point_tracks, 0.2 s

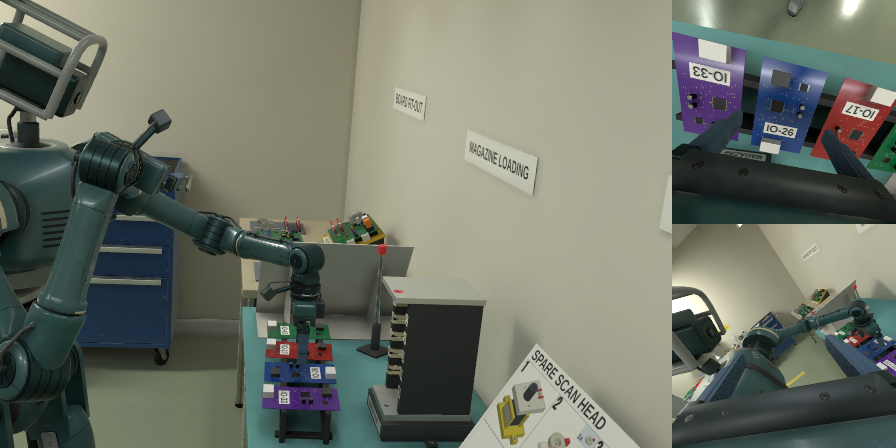R -309 -102 1228, 0 -11 99, 87 49 5, 110. L -77 278 1691, -7 97 23, -8 -24 97, 110. Base. Camera 798, 8 -97 -23
0: (123.7, 162.7, 1.109)
1: (109.0, 140.8, 1.225)
2: (179.8, 180.0, 1.232)
10: (303.6, 296.4, 1.663)
11: (299.7, 336.3, 1.754)
12: (301.5, 359.3, 1.628)
base: (0.000, 0.000, 0.000)

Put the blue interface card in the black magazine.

0: (123.8, 162.7, 1.109)
1: (109.0, 140.8, 1.225)
2: (179.9, 180.0, 1.232)
10: (302.9, 305.3, 1.668)
11: (299.0, 344.6, 1.759)
12: (300.6, 368.1, 1.633)
